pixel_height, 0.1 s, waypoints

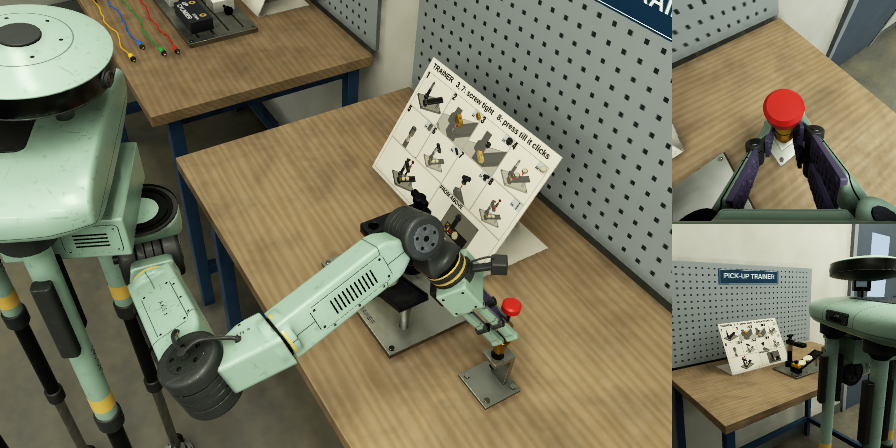R 273 870 677, 63 77 -9, -15 1 -99, 23. Base. Camera 1037, 0 69 73, 100 -1 0

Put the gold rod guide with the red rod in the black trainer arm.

R505303222500501500491 B499500500
